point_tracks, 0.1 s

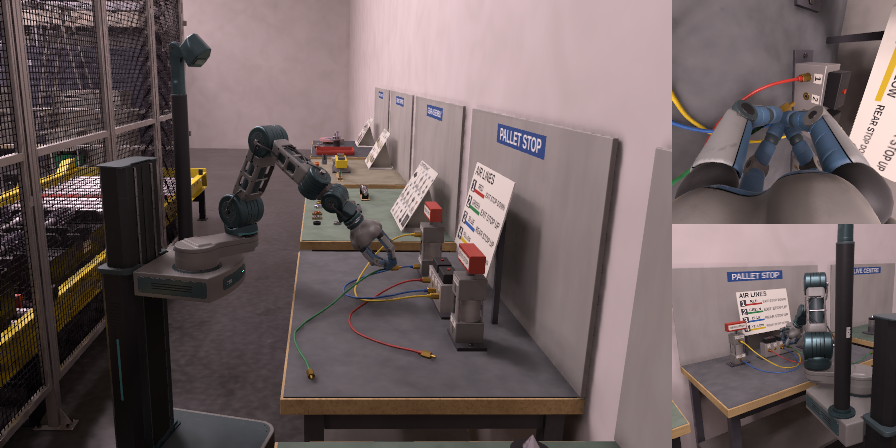R 164 116 1816, 64 74 22, 56 -26 -79, 6, tips 0 -15 157, 6 0 156, 0 10 158, -9 0 158. Base. Camera 670, 1 -97 -24
0: (364.0, 232.2, 1.790)
1: (386.2, 261.8, 1.826)
2: (391.5, 260.1, 1.806)
3: (0.000, -0.015, 0.157)
4: (0.006, 0.000, 0.156)
5: (0.000, 0.010, 0.158)
6: (-0.009, 0.000, 0.158)
base: (0.000, 0.000, 0.000)

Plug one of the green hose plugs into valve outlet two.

0: (374.8, 238.2, 1.793)
1: (397.6, 268.9, 1.817)
2: (401.3, 267.7, 1.800)
3: (0.000, 0.017, 0.134)
4: (-0.035, 0.000, 0.116)
5: (0.000, -0.036, 0.114)
6: (0.036, 0.000, 0.115)
